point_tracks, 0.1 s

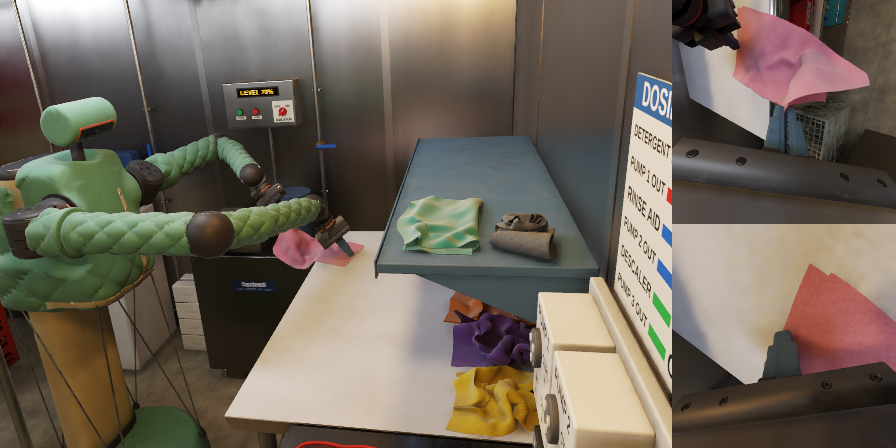R 47 97 1853, 60 71 38, -78 63 5, 0. L -171 -19 1979, 65 76 -4, -62 56 56, 2. Base. Camera 1646, -8 -94 -34
0: (327.5, 226.5, 1.807)
1: (351.1, 249.7, 1.852)
2: (346.5, 253.4, 1.853)
10: (266.3, 192.5, 1.983)
11: (285.9, 219.4, 1.985)
12: (289.4, 216.0, 1.972)
base: (0.000, 0.000, 0.000)

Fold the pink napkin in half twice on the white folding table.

0: (327.6, 226.9, 1.808)
1: (351.2, 250.1, 1.853)
2: (346.6, 253.8, 1.854)
10: (266.6, 193.5, 1.985)
11: (286.4, 220.2, 1.986)
12: (289.5, 217.1, 1.974)
